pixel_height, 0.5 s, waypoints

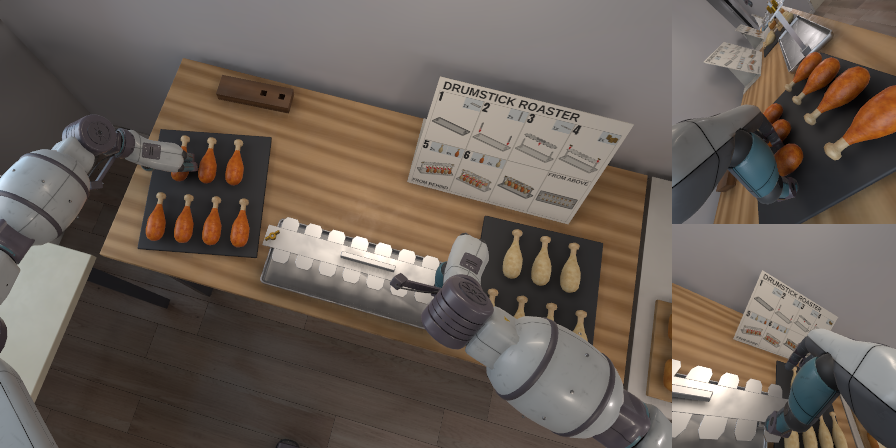R 232 977 190, 2 100 0, 54 -1 84, 56, tips 21 6 153, 22 109 154, 8 54 93. L -402 1177 496, 1 97 26, -100 -1 6, 31, tips 21 -23 153, 22 -94 155, 9 -54 93. Base. Camera 1216, 0 96 28, 100 0 0

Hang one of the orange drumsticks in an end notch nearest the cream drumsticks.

R419245267501457497474t500520500i500484500 L177166033500500500491t500491500i500501500m500500499
